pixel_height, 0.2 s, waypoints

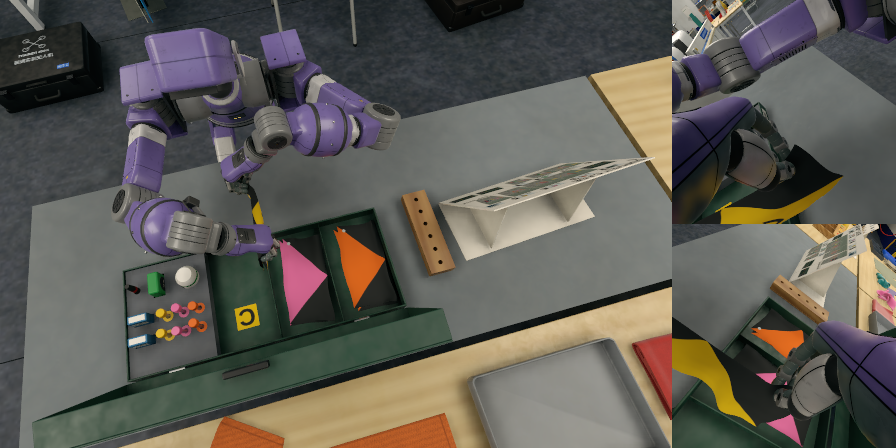R -201 819 273, -10 100 -2, 96 10 26, 0, tips 15 45 122, 22 56 125, 4 60 123, -13 54 122. L -248 817 453, 0 100 0, 96 0 26, 0, tips 17 -47 122, 21 -62 124, 3 -52 126, -13 -54 121. Base. Camera 1022, -2 93 38, 100 2 0

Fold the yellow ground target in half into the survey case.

R258248203t502513494i498488495m500499500r500500500 L244180205500500500500t501486493i500504499m501508496r500499500 B531469499
